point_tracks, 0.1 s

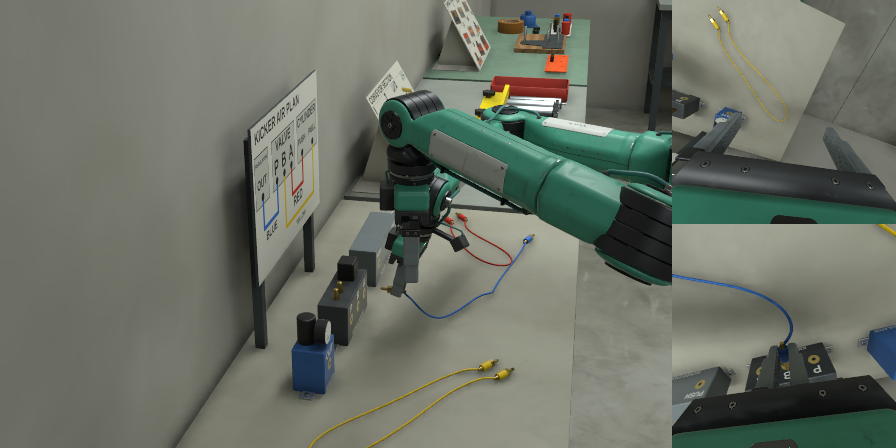R 121 122 1821, -21 86 46, -34 38 -86, 13. L 109 47 1386, 2 92 39, -7 39 -92, 110. Base. Camera 936, -2 -92 -39
0: (413.1, 233.0, 1.766)
1: (400.1, 283.0, 1.835)
2: (395.3, 290.3, 1.807)
10: (410.6, 178.1, 1.339)
11: (409.9, 274.7, 1.327)
12: (409.4, 236.9, 1.446)
base: (0.000, 0.000, 0.000)

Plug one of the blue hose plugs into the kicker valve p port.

0: (402.0, 253.2, 1.751)
1: (387.0, 304.7, 1.812)
2: (384.8, 309.5, 1.795)
10: (410.8, 178.3, 1.338)
11: (410.0, 274.9, 1.326)
12: (409.4, 237.0, 1.445)
